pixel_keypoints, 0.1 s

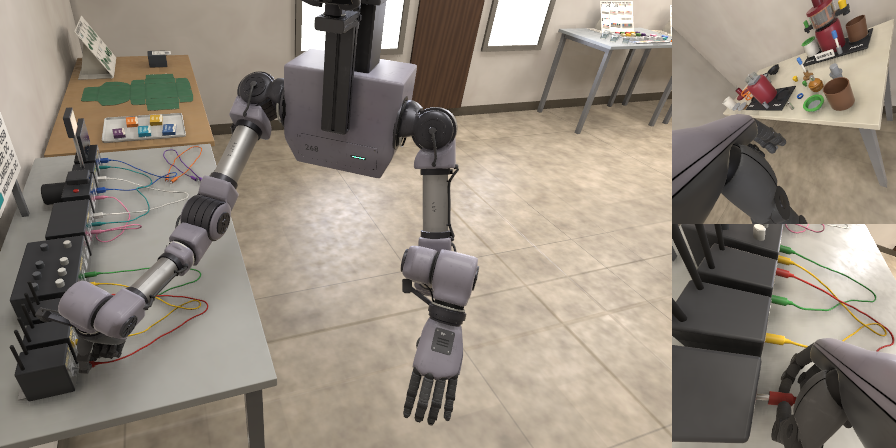R -534 314 1006, -27 95 17, 1 -17 98, 1, tips 15 35 108, 22 56 109, 5 45 63, -12 43 56, -28 41 50. L 154 298 851, -6 82 57, 32 -53 79, 96, tips 15 12 123, 26 -106 124, 5 -106 125, -16 -106 122, -40 -102 103. Base. Camera 897, 6 -82 -57

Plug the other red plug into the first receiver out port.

R264639499252716502256711496t505518491i499483488m500500500r500501499l500500500 L594675499t500500500i500500500m500500500l500500500 B500500500
